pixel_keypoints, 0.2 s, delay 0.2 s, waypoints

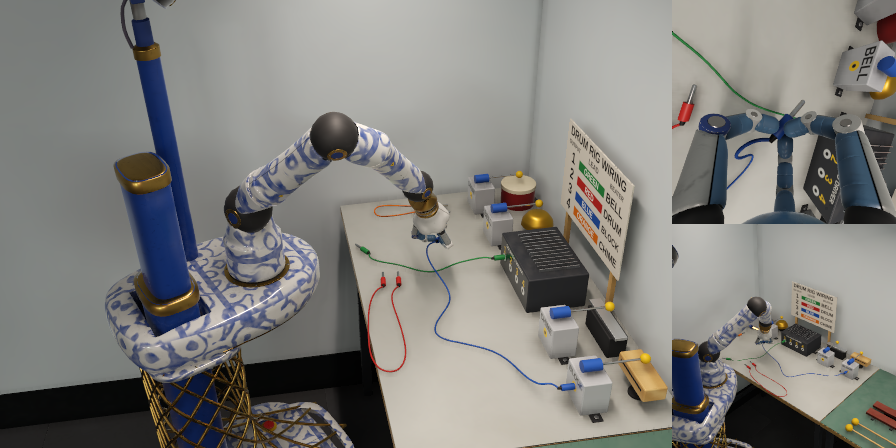R 270 38 1948, 32 51 80, 95 -17 -27, 10, tips 0 -15 132, 8 4 129, -12 8 132. Base. Camera 1188, -6 -85 -53

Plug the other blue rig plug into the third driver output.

R592488496601526494608525494t500505497i499499500m506495495 B500500500
